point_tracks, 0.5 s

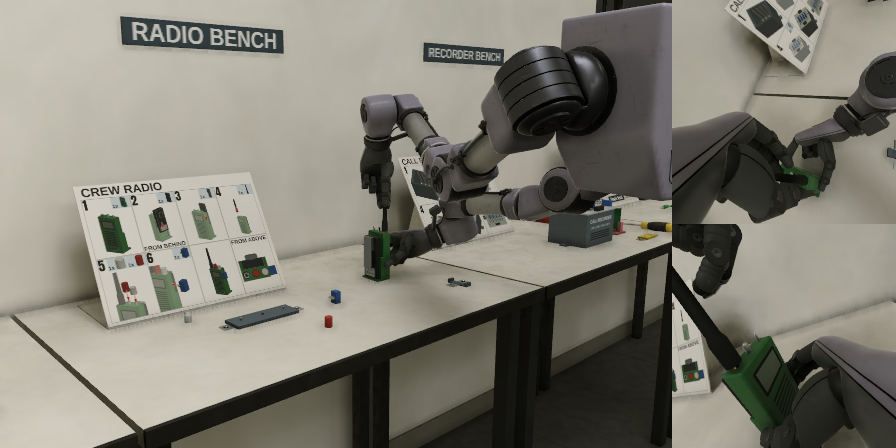R 108 91 1567, -70 59 -40, -59 -16 79, 54, tips 15 13 124, 24 82 126, 5 81 125, -12 43 55, -28 40 51. L 118 -53 1522, 3 99 -11, -2 -11 -99, 20, tips 15 -31 124, 22 -67 125, 5 -64 125, -12 -42 61, -27 -39 56. Base. Camera 1229, -1 -98 -19
0: (409.8, 230.6, 1.616)
1: (388.2, 262.4, 1.538)
2: (369.1, 256.3, 1.597)
3: (0.015, 0.013, 0.124)
4: (0.024, 0.082, 0.126)
5: (0.005, 0.081, 0.125)
6: (-0.012, 0.043, 0.055)
7: (-0.028, 0.040, 0.051)
10: (382.0, 152.4, 1.535)
11: (384.3, 199.9, 1.502)
12: (383.4, 202.2, 1.541)
13: (0.015, -0.031, 0.124)
14: (0.022, -0.067, 0.125)
15: (0.005, -0.064, 0.125)
16: (-0.012, -0.042, 0.061)
17: (-0.027, -0.039, 0.056)
base: (0.000, 0.000, 0.000)

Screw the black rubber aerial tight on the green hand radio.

0: (410.0, 230.9, 1.615)
1: (386.4, 262.2, 1.544)
2: (371.2, 257.3, 1.590)
3: (0.017, 0.047, 0.116)
4: (0.025, 0.066, 0.124)
5: (0.003, 0.063, 0.120)
10: (367.8, 153.0, 1.519)
11: (390.1, 198.0, 1.513)
12: (376.2, 202.4, 1.532)
13: (0.015, -0.030, 0.125)
14: (0.022, -0.065, 0.126)
15: (0.005, -0.065, 0.125)
16: (-0.011, -0.040, 0.066)
17: (-0.028, -0.038, 0.059)
